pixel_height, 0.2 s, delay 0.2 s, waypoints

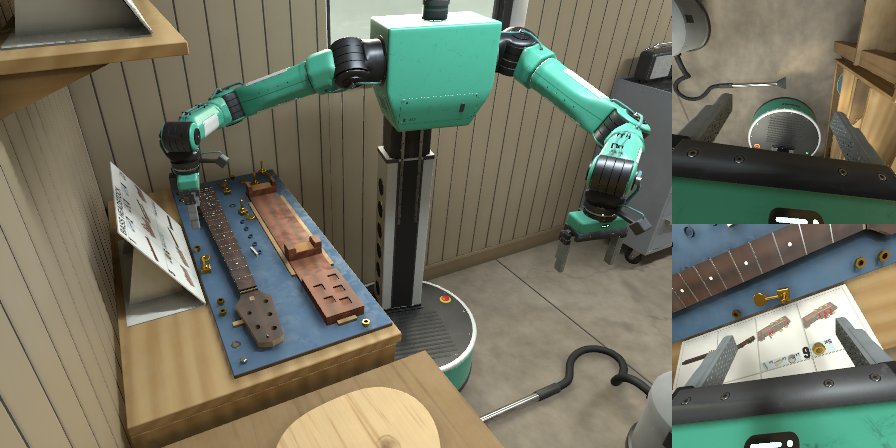R -377 630 1091, 0 100 0, 24 0 -97, 110. L 529 636 860, 0 100 0, -98 0 -20, 110. Base. Camera 833, -1 52 85, 100 2 0

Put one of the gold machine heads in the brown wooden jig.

R195216189499514499460 L584261197500500500500 B500500501
